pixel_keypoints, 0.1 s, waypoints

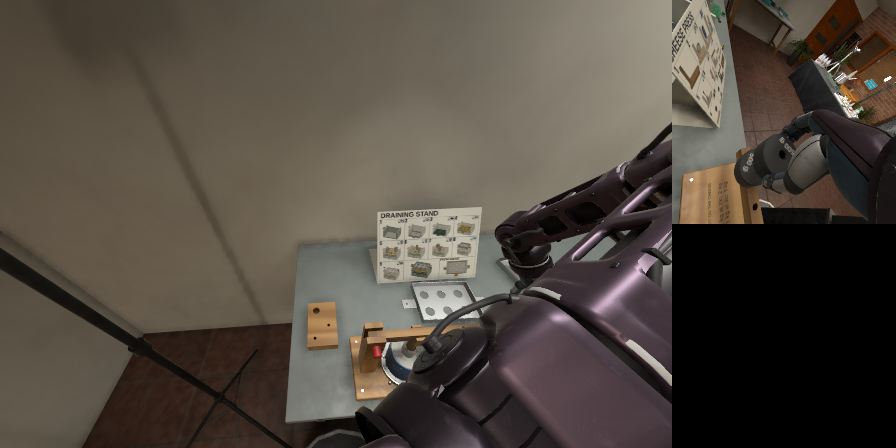R 429 182 498, 0 74 67, 75 44 -49, 48, tips 13 9 104, 21 69 105, 6 70 106, -8 36 47, -18 35 42. Base. Head -38 42. Camera 813, 0 -74 -67

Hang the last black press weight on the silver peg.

R727572501676609494704632507t503534491i498483498m499482495r500499501l500500500 B500500500 E505500
